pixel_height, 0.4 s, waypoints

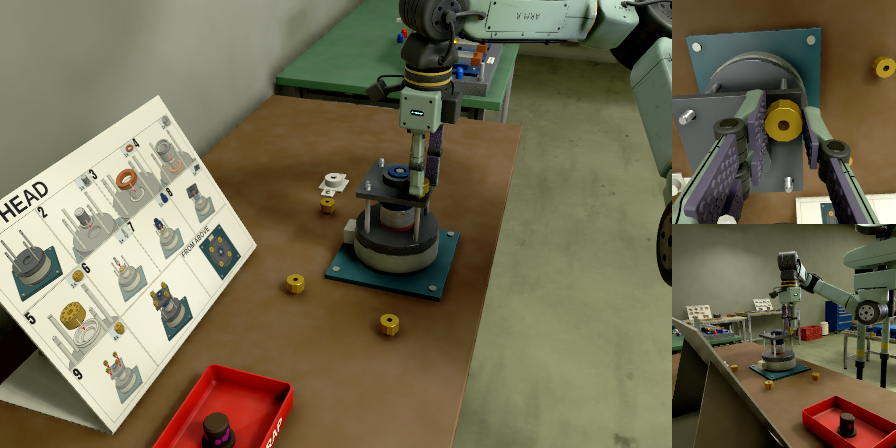R 122 460 825, 0 100 0, -38 0 -92, 26. Base. Camera 643, 0 55 84, 100 1 0

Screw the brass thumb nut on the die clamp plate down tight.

R419177184500600500490 B501500500
